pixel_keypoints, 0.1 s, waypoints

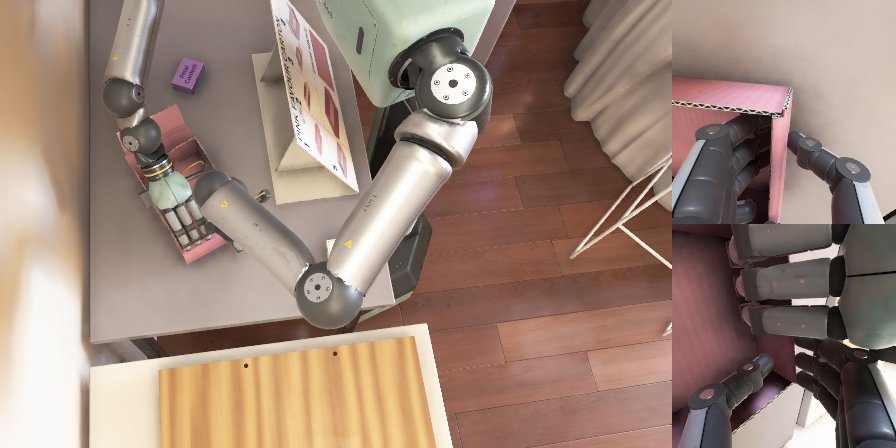R -297 24 1286, 33 83 45, 44 28 -85, 20, tips 0 -20 145, 23 18 147, 0 18 146, -23 18 147. L -229 22 1338, -15 30 94, 53 83 -18, 4, tips 0 10 143, 23 -12 145, 0 -12 146, -23 -12 146. Base. Camera 1285, 8 -39 -92

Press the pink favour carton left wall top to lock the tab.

R333444507355513509361522505t500500500i500500499m500500500r500500500 L393490504396520504392510503t500477488i500515494m500515494r500515494 B500500501
